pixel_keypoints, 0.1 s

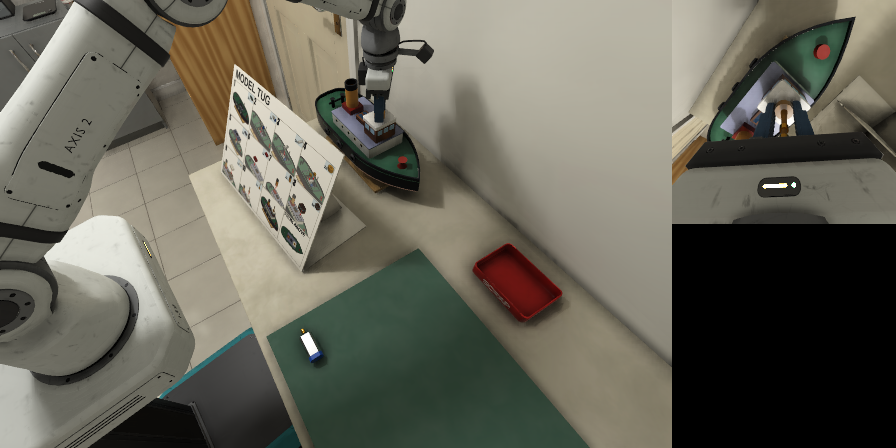R 102 -259 771, 10 56 82, -19 82 -54, 25. Base. Camera 675, -10 -56 -82

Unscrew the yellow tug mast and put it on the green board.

R543258500541325498544340504 B500500500
